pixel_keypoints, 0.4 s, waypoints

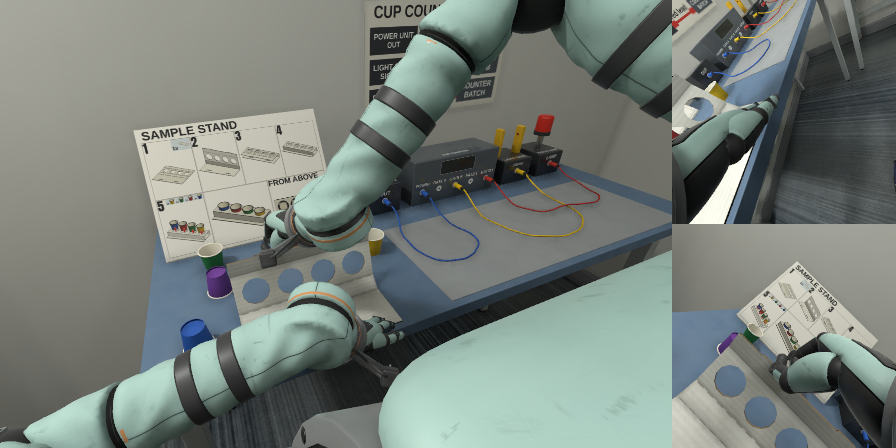R -96 53 538, -20 73 65, -50 -65 57, 0, tips 29 54 86, 17 35 54, 5 34 54. L 54 222 499, 13 89 43, -40 45 -80, 24, tips 46 -87 62, 22 -120 81, 3 -128 86. Base. Camera 444, -4 -86 -51

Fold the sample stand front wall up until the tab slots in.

R417475479417568479411555477t499499501i500501501m500500500 L527627511531734514537711491t500500500i500500500m499515513 B500500500
